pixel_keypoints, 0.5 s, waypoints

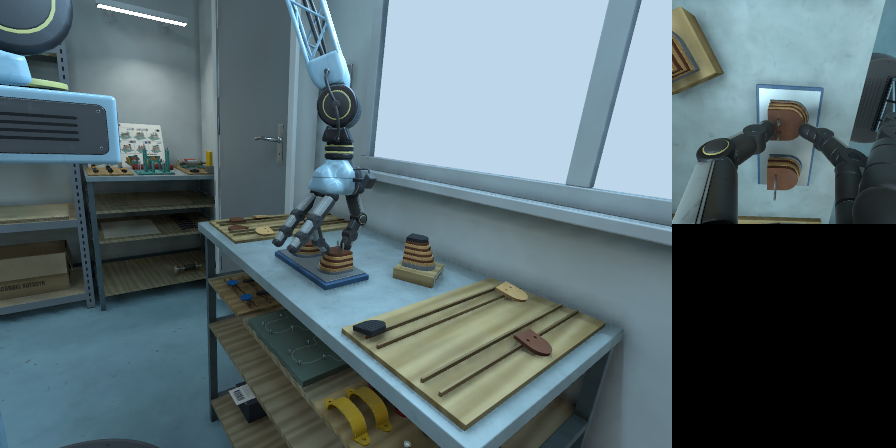R 3 39 758, -2 98 19, -80 10 -59, 31, tips 0 -24 176, 30 125 157, 0 31 178, -30 125 157. Base. Camera 307, 7 -96 -25

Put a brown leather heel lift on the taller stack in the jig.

R501444501515523514484531487t500480500i500500500m500513500r500500500
